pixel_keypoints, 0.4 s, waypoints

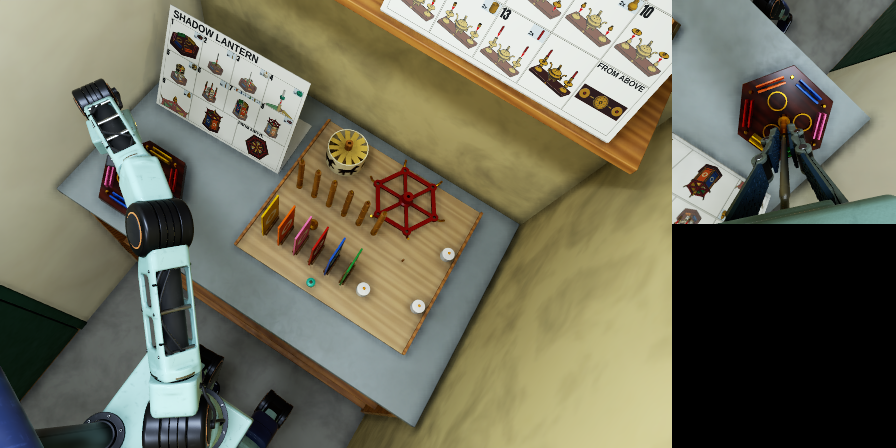R -516 -157 1264, -12 33 94, -91 35 -24, 14. Base. Camera 1321, 12 -33 -93

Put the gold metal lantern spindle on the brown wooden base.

R285374505302406503294410506 B500500500
